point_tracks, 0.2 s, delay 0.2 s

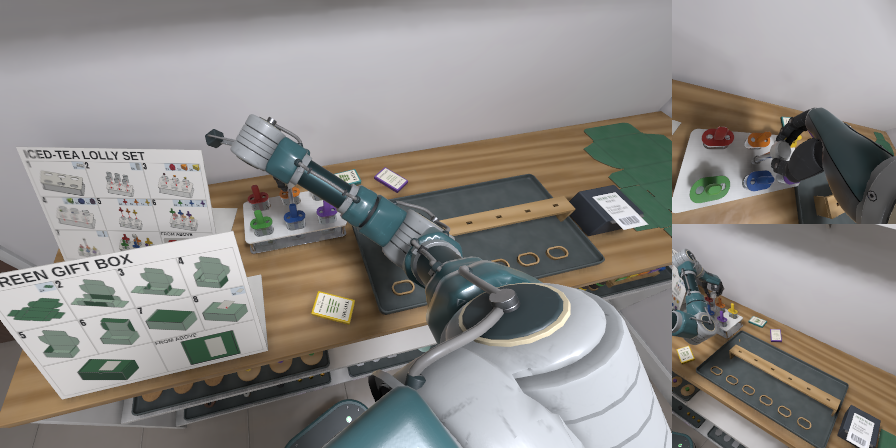R -116 -105 710, -1 58 81, 26 -78 56, 24, tips 15 27 125, 24 65 125, 6 66 125, -10 43 56, -22 42 51. Base. Head -34 54. Camera 1589, 0 -58 -82
0: (279.2, 138.2, 0.613)
1: (283.1, 185.5, 0.698)
2: (289.7, 172.6, 0.723)
3: (0.015, 0.027, 0.125)
4: (0.024, 0.065, 0.125)
5: (0.006, 0.066, 0.125)
6: (-0.010, 0.043, 0.056)
7: (-0.022, 0.042, 0.051)
base: (0.000, 0.000, 0.000)
head: (-0.601, 0.950)

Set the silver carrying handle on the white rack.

0: (280.0, 139.4, 0.615)
1: (284.1, 183.7, 0.705)
2: (291.0, 176.1, 0.720)
3: (0.016, 0.041, 0.121)
4: (0.022, 0.058, 0.123)
5: (0.006, 0.059, 0.123)
7: (-0.021, 0.042, 0.050)
